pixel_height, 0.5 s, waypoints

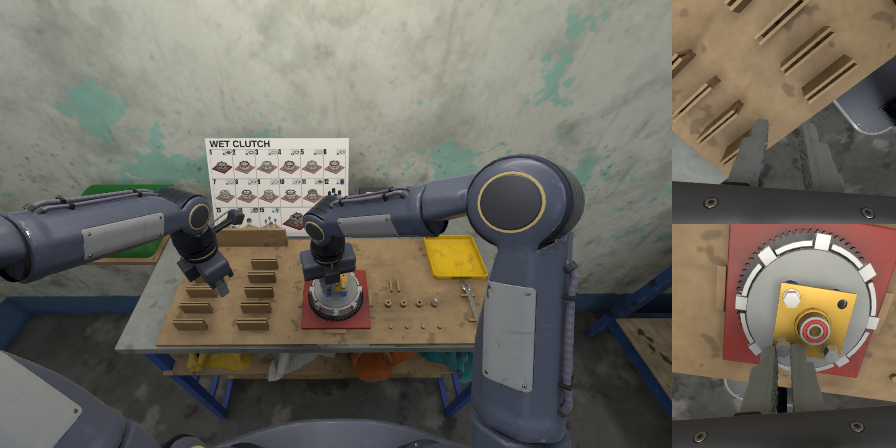R -17 609 386, -1 100 0, 97 0 25, 10. L -251 559 355, 0 100 0, 71 0 -70, 24. Base. Camera 723, 0 72 70, 100 0 0

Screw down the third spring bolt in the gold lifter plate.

R325285113500624500490 L218285164500500500500 B500500500
